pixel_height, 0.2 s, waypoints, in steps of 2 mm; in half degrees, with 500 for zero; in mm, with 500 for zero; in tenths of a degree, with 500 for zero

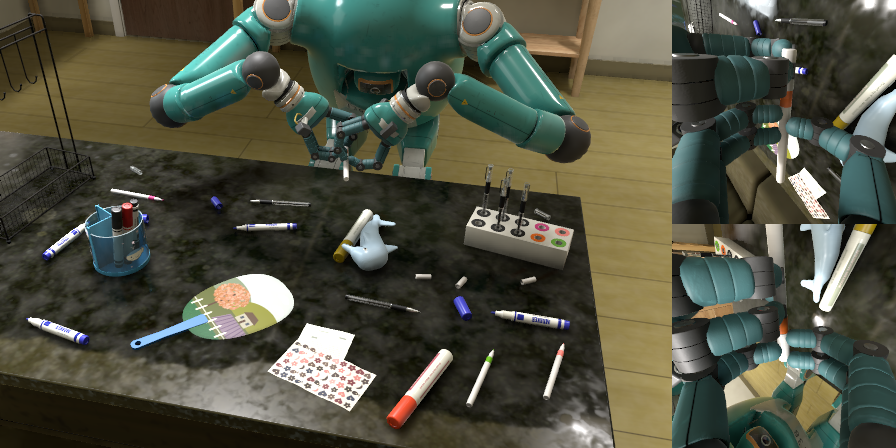R 25 651 1213, 71 71 -1, -71 71 1, 3, tips 0 -11 128, 12 10 130, -12 10 130. L 17 650 1165, -71 71 0, 71 71 0, 3, tips 0 10 129, 12 -9 130, -12 -10 130. Base. Camera 1277, 0 57 82, 100 0 0

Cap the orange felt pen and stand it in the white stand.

R346149313500500500497t500513491i500489493m500488492 L343160313500500500497t500486491i500513493m500511493 B500500500
